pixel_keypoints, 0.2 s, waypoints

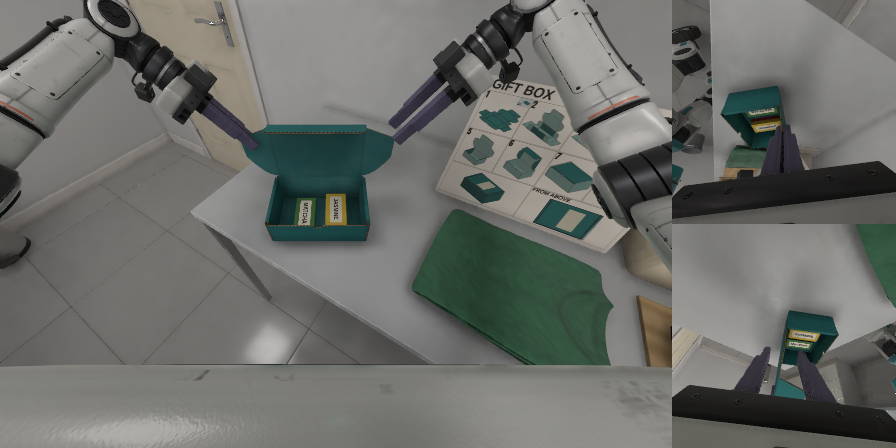R 135 -207 488, -61 47 64, 1 81 -59, 50. L -193 -188 517, 62 46 64, 1 -81 59, 2. Base. Head 0 54. Camera 492, 0 -58 -81

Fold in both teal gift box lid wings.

R600304537549358530553384533 L365314500417374496415380504 B500500500 E499500
